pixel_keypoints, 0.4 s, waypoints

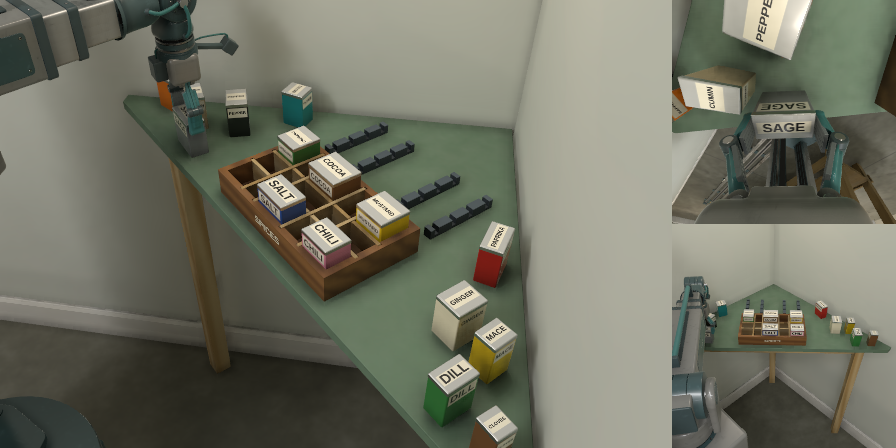R -267 -192 1192, 0 75 67, 51 58 -64, 70. Camera 711, 0 -75 -66

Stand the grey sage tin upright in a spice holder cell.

R341244497344321494361351499
